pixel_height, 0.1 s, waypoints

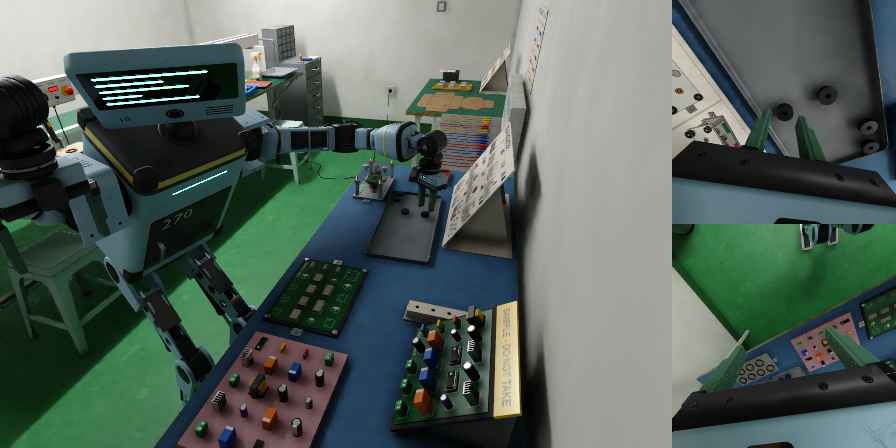R -421 337 525, 0 100 0, 59 0 81, 110. L 277 634 1185, 0 100 0, -54 0 84, 35. Base. Camera 682, -1 51 86, 100 2 0

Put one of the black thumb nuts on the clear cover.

R063244345 L424209030 B500500500
